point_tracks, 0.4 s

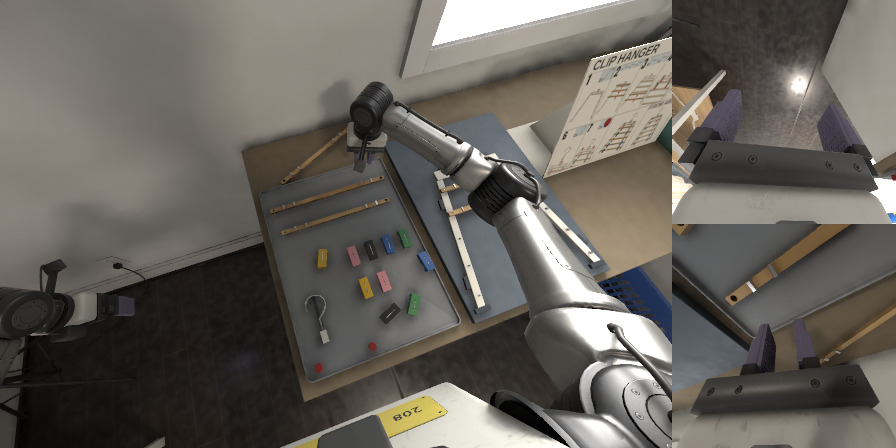R 76 -190 696, 0 37 93, -100 -3 1, 26. L -518 202 554, 0 37 93, 95 -29 11, 94. Base. Head -18 69. Camera 640, 0 -36 -93
0: (367.4, 123.7, 0.584)
1: (370.2, 155.6, 0.696)
2: (353.9, 155.1, 0.696)
10: (44.2, 311.7, 0.442)
11: (129.5, 305.1, 0.560)
12: (75.4, 321.9, 0.547)
base: (0.000, 0.000, 0.000)
head: (-0.314, 1.198)

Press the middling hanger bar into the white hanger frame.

0: (326.3, 113.3, 0.597)
1: (334.3, 149.3, 0.705)
2: (320.9, 142.2, 0.714)
10: (44.0, 311.8, 0.442)
11: (129.4, 305.2, 0.560)
12: (75.4, 322.0, 0.547)
